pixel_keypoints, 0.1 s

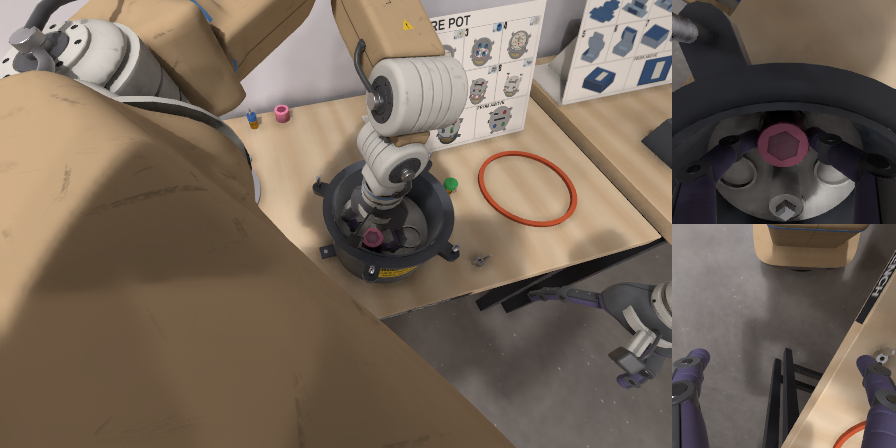R 365 166 434, 0 50 87, -57 -71 41, 126, tips 0 -74 146, 0 74 147. L 67 29 548, 1 49 87, -87 -43 25, 36, tips 0 26 146, 0 -26 146. Base. Head 55 60. Camera 588, 0 -50 -87

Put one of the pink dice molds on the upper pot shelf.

R816637500788731500699605500 L542470508524515503544529510t500487496i500519494 B500500500
